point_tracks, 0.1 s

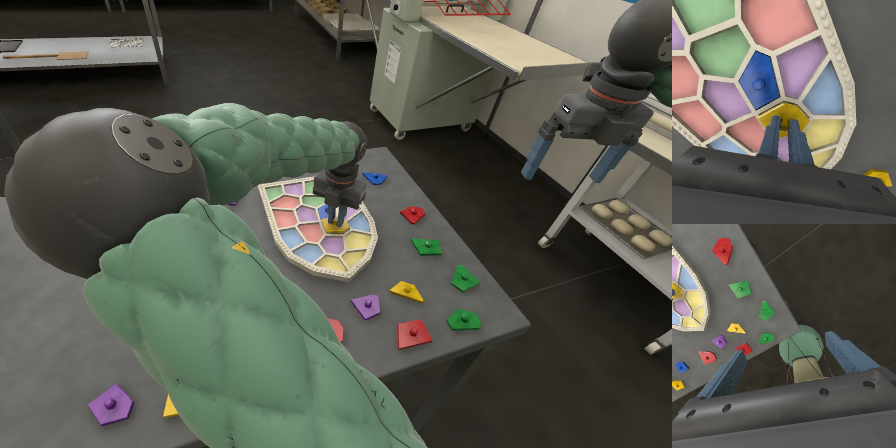R 376 -85 574, -7 72 69, 100 4 7, 110. L 0 -10 839, -8 71 69, 90 35 -25, 13. Base. Camera 615, 8 -72 -69
0: (608.2, 101.4, 0.491)
1: (525.4, 169.4, 0.569)
2: (600.3, 173.0, 0.579)
10: (339.6, 178.8, 0.756)
11: (341.3, 221.1, 0.835)
12: (328.9, 216.3, 0.844)
base: (0.000, 0.000, 0.000)

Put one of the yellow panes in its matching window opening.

0: (608.3, 101.4, 0.491)
1: (525.6, 169.4, 0.569)
2: (600.5, 173.0, 0.578)
10: (339.3, 179.8, 0.758)
11: (340.3, 221.7, 0.838)
12: (329.3, 217.4, 0.845)
